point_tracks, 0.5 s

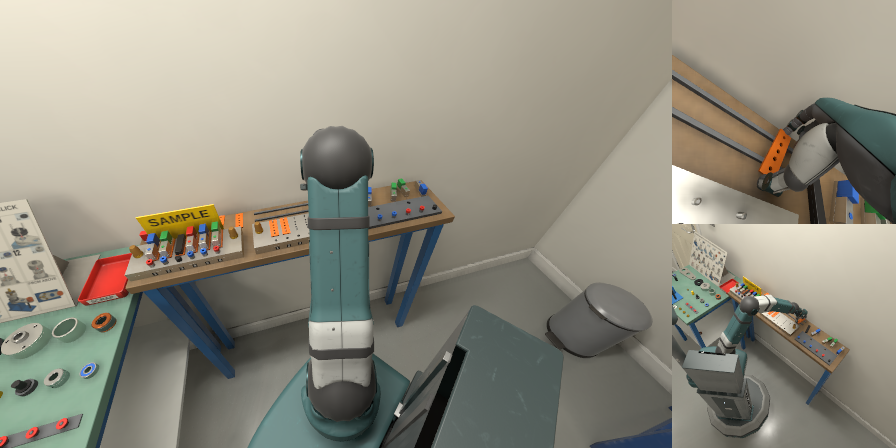R -28 -83 926, 5 72 69, -10 -69 72, 46, tips 15 5 124, 15 87 125, 6 43 70. Base. Head -53 44. Camera 600, 0 -72 -69
0: (324.7, 171.4, 0.843)
1: (327.9, 205.7, 0.902)
2: (326.4, 194.4, 0.950)
3: (0.015, 0.005, 0.124)
4: (0.015, 0.087, 0.125)
5: (0.006, 0.043, 0.070)
base: (0.000, 0.000, 0.000)
head: (-0.924, 0.768)

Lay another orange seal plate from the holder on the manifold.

0: (323.8, 164.6, 0.821)
1: (327.1, 198.9, 0.886)
2: (325.8, 190.1, 0.922)
3: (0.015, 0.013, 0.124)
4: (0.015, 0.079, 0.125)
5: (0.006, 0.043, 0.066)
